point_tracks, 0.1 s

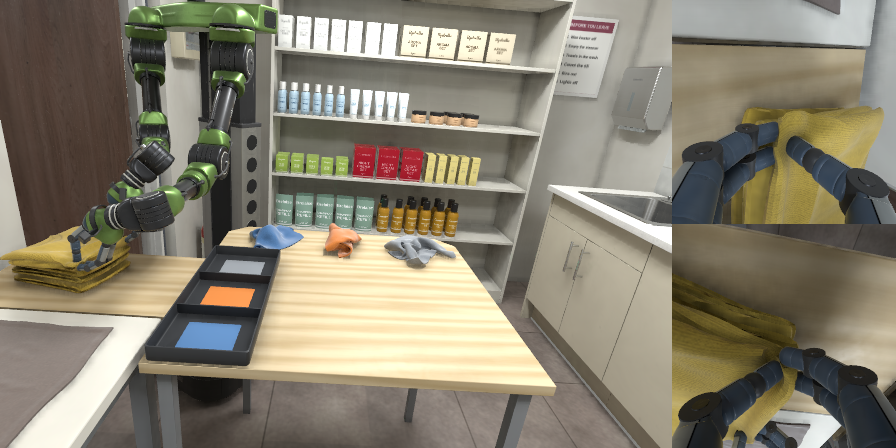R -580 37 1087, -5 100 0, 96 4 28, 0, tips 0 -9 144, 12 5 145, -12 11 145. L -604 87 945, -63 72 27, -77 -63 -10, 3, tips 0 9 145, 12 -10 146, -12 -12 146. Base. Camera 534, 8 -94 -34
0: (125.1, 192.7, 1.088)
1: (119.0, 236.4, 1.085)
2: (127.1, 236.6, 1.090)
3: (0.000, -0.009, 0.144)
4: (0.012, 0.005, 0.145)
5: (-0.012, 0.011, 0.145)
10: (104.7, 223.1, 0.912)
11: (76.7, 256.6, 0.944)
12: (84.8, 262.7, 0.946)
13: (0.000, 0.009, 0.145)
14: (0.012, -0.010, 0.146)
15: (-0.012, -0.012, 0.146)
base: (0.000, 0.000, 0.000)

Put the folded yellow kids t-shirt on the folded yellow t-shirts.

0: (128.3, 192.7, 1.086)
1: (116.0, 236.3, 1.078)
2: (136.5, 236.9, 1.093)
3: (0.000, -0.026, 0.146)
4: (0.012, 0.025, 0.146)
5: (-0.012, 0.024, 0.147)
10: (108.5, 223.4, 0.910)
11: (75.5, 253.4, 0.940)
12: (93.0, 266.7, 0.945)
13: (0.000, 0.025, 0.146)
14: (0.012, -0.024, 0.147)
15: (-0.012, -0.024, 0.147)
